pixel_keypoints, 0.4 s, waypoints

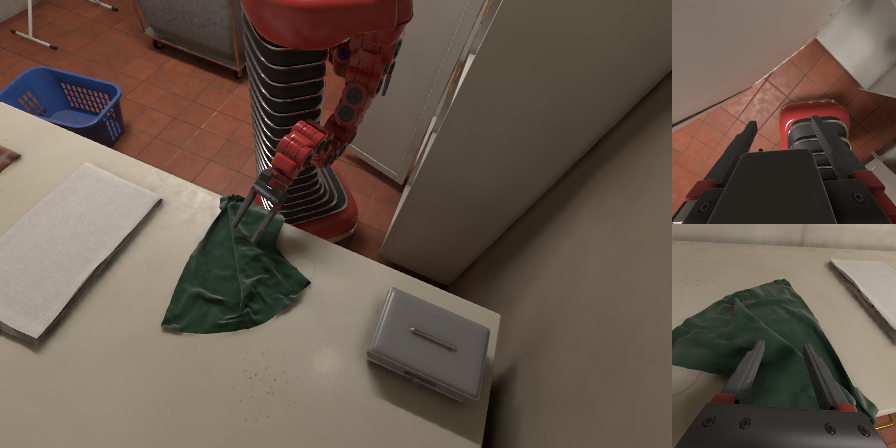R -230 17 897, -55 83 8, -81 -55 21, 56. L 207 -650 1679, -12 52 84, 38 81 -45, 80. Camera 1750, 12 -52 -84

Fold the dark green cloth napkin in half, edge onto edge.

R433470534424541533400519531 L548261500
